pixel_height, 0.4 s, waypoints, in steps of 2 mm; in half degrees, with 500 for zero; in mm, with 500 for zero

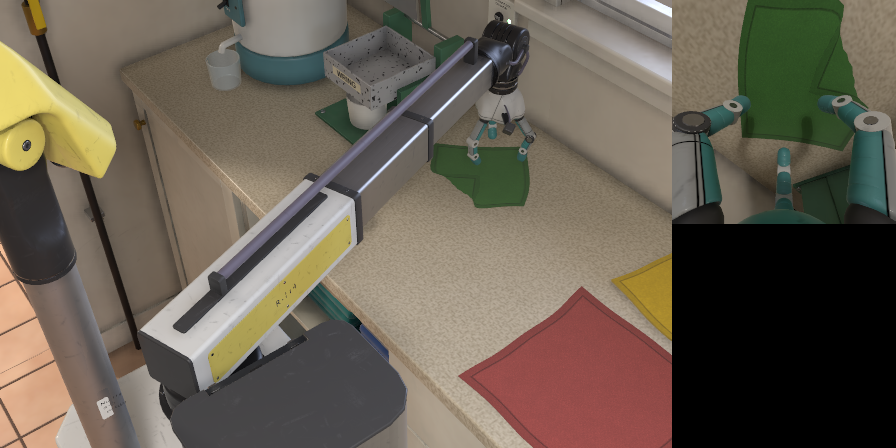R 253 1164 1476, 0 100 0, -89 0 46, 85, tips 0 -51 147, 44 25 147, -44 25 147. Camera 2114, -4 67 74, 100 6 0

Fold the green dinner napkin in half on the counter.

R496150472500500500499t500500500i500500500m500500500
